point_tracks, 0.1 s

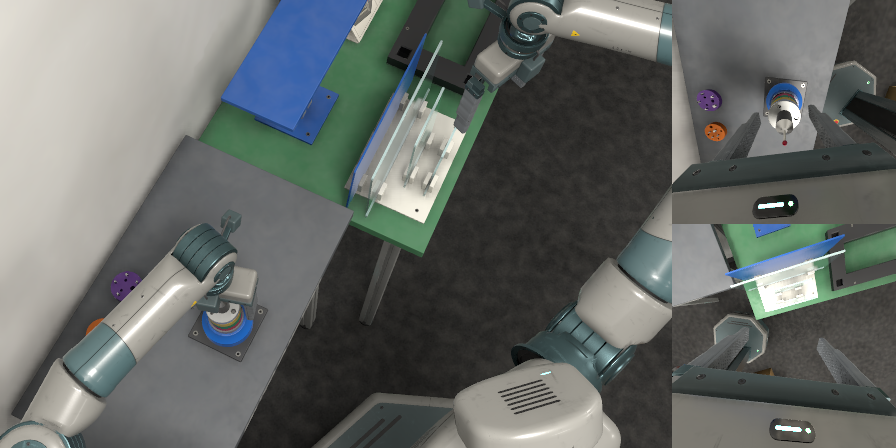R 258 -205 1249, -5 37 93, 75 -59 28, 128. L -195 140 1280, -5 38 93, 98 19 -2, 90. Base. Camera 1373, 5 -37 -93
0: (509.3, 58.6, 1.138)
1: (458.5, 124.6, 1.229)
2: (520.5, 75.8, 1.270)
10: (213.9, 284.1, 1.169)
11: (252.4, 311.2, 1.279)
12: (189.3, 299.1, 1.282)
base: (0.000, 0.000, 0.000)

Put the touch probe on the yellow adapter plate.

0: (509.6, 58.7, 1.138)
1: (458.8, 124.7, 1.228)
2: (520.8, 75.9, 1.270)
10: (213.5, 283.4, 1.163)
11: (252.2, 310.8, 1.273)
12: (188.9, 298.6, 1.276)
